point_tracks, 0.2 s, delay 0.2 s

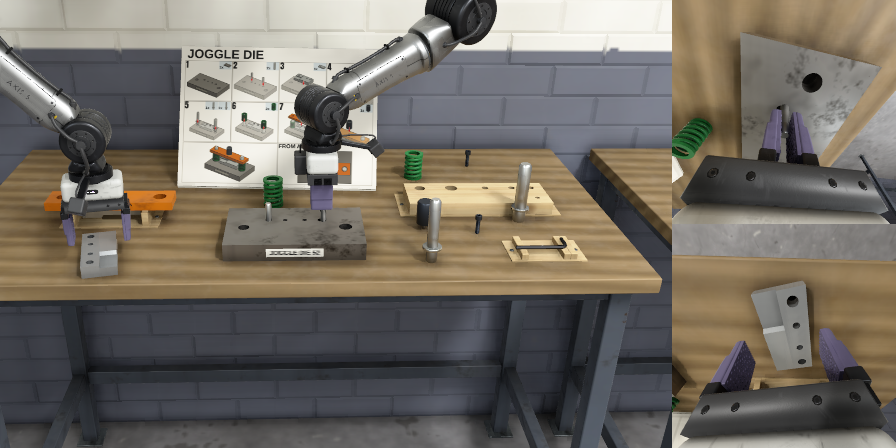R -404 14 1273, -2 90 44, -97 10 -23, 80. L -27 -42 1357, -1 90 44, 7 44 -89, 11. Base. Camera 636, 2 -90 -44
0: (89.1, 165.9, 1.220)
1: (128.4, 228.5, 1.285)
2: (67.3, 234.4, 1.261)
10: (320.5, 137.1, 1.304)
11: (320.8, 203.2, 1.344)
12: (319.9, 196.2, 1.371)
base: (0.000, 0.000, 0.000)

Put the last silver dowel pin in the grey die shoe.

0: (88.8, 165.8, 1.220)
1: (128.0, 228.5, 1.285)
2: (67.0, 234.3, 1.261)
10: (318.5, 137.5, 1.308)
11: (318.4, 202.0, 1.353)
12: (317.9, 197.5, 1.371)
